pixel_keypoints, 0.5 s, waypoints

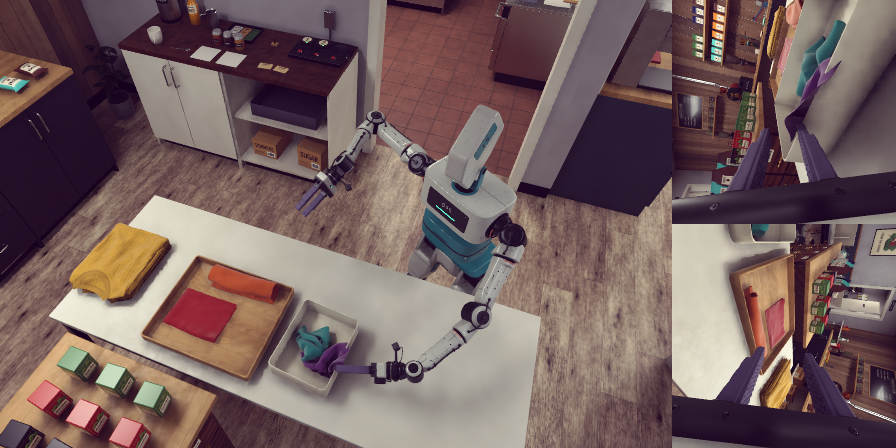R -138 -57 1901, -68 73 -6, -32 -36 -88, 57. L 20 518 1663, -96 4 26, 26 32 91, 39. Base. Camera 1721, -1 -64 -77

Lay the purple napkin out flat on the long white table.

R485446500 L538713510506712503504711518 B500500500
